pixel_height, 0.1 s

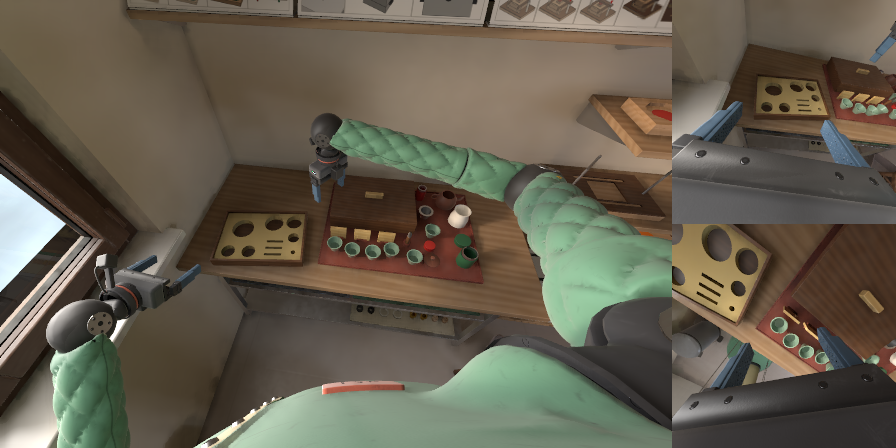R -20 606 602, 0 100 0, 71 0 70, 90. L -394 579 318, 19 50 84, 98 0 -22, 110. Base. Head -13 52. Camera 865, 0 79 61, 100 0 0

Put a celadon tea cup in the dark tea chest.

R330197238500483500496 L173264286 B500500500 E501500
